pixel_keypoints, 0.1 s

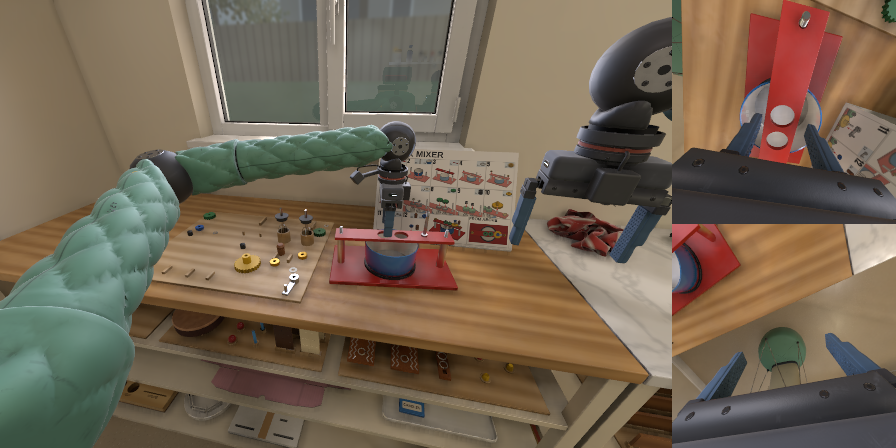R 321 27 370, 0 88 47, 93 17 -33, 110. L 132 3 684, 1 88 48, 11 -48 87, 60. Base. Camera 462, 0 -88 -48

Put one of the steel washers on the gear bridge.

R768399500 L536425512534482510533502511 B500500500
